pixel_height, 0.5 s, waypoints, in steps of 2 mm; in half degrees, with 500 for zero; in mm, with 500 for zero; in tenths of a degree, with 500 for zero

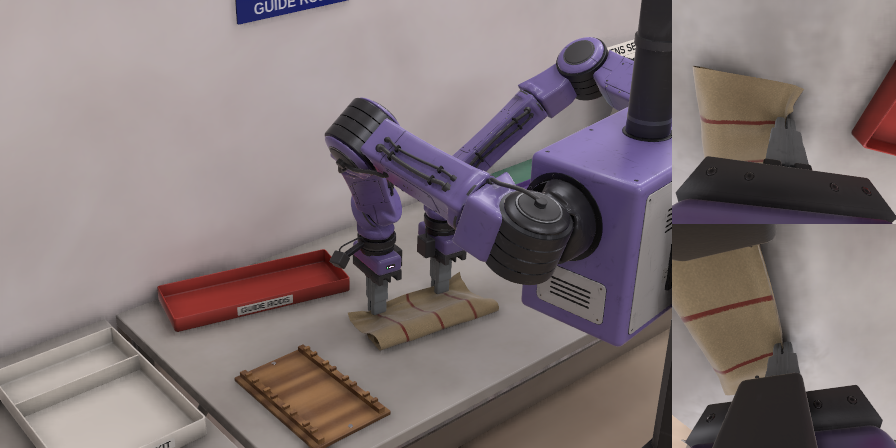R 180 995 1646, -1 100 0, -48 -1 88, 2. L 57 996 1577, 0 100 0, -48 0 88, 2. Base. Camera 1815, -1 46 89, 100 2 0

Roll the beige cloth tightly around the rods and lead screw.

R437284409500500500498 L376304409500500500504 B500500500
